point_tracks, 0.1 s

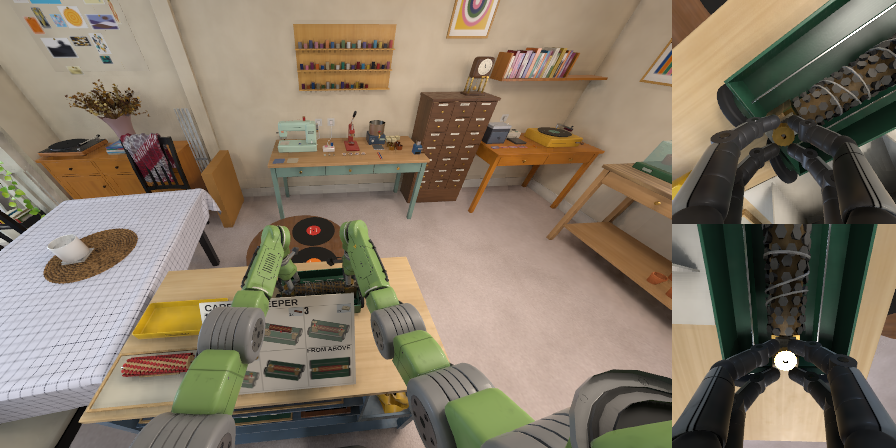R 58 221 869, 0 76 65, -13 -64 75, 7, tips 19 -11 147, 18 12 146, -18 12 146, -18 -13 146. L -186 236 851, 0 76 65, 87 32 -37, 7, tips 19 11 147, 18 -12 147, -18 -12 147, -18 12 147. Base. Camera 1701, 0 -76 -65
0: (351.2, 259.6, 0.791)
1: (350.5, 282.8, 0.859)
2: (349.2, 277.0, 0.879)
3: (0.019, -0.011, 0.147)
4: (0.018, 0.012, 0.146)
5: (-0.018, 0.012, 0.146)
6: (-0.018, -0.013, 0.146)
10: (281.2, 264.9, 0.773)
11: (289.0, 286.6, 0.846)
12: (283.3, 283.6, 0.856)
13: (0.019, 0.011, 0.147)
14: (0.018, -0.012, 0.147)
15: (-0.018, -0.012, 0.147)
16: (-0.018, 0.012, 0.147)
base: (0.000, 0.000, 0.000)

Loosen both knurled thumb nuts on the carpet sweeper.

0: (351.2, 260.0, 0.792)
1: (349.4, 282.4, 0.863)
2: (350.0, 278.1, 0.878)
3: (0.019, -0.006, 0.147)
4: (0.018, 0.007, 0.146)
5: (-0.018, 0.007, 0.146)
6: (-0.018, -0.008, 0.146)
10: (281.0, 265.3, 0.774)
11: (287.6, 287.1, 0.846)
12: (284.7, 283.8, 0.858)
13: (0.019, 0.006, 0.147)
14: (0.018, -0.007, 0.147)
15: (-0.018, -0.007, 0.147)
16: (-0.018, 0.007, 0.147)
